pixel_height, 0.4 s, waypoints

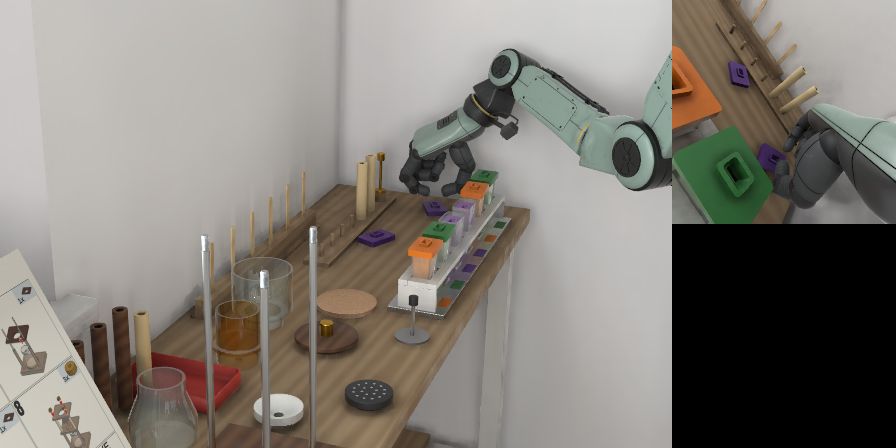R 184 654 1876, 1 98 20, -100 0 6, 8, tips 22 37 128, 24 75 131, 8 52 89, -14 48 79. Base. Camera 681, 0 35 94, 100 -1 0

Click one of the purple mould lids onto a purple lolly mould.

R434205007500500500499t500500500i500500500m500500500r500500500 B500500500
